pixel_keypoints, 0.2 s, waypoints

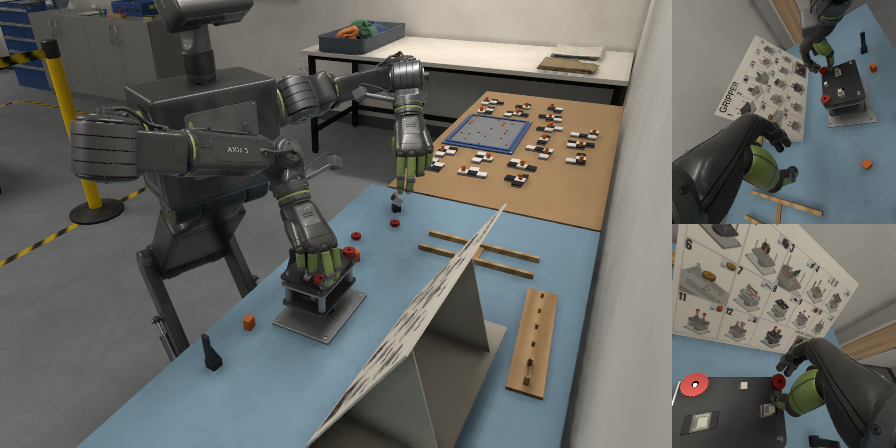R -28 92 919, 1 87 49, 52 41 -74, 28, tips 15 25 124, 24 68 125, 6 68 125, -10 40 66, -21 39 59. L 142 -87 1070, 3 87 49, -2 -49 87, 30, tips 16 -24 124, 23 -69 126, 6 -69 126, -9 -40 66, -21 -39 60. Base. Camera 673, -2 -87 -50

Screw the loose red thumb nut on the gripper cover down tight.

R482487500473568494494579507t499500500i500500500m500500500r500500500l500500500 L568356500564431498567444503t500499500i500500500m500500500r500501499l500500499 B500500500
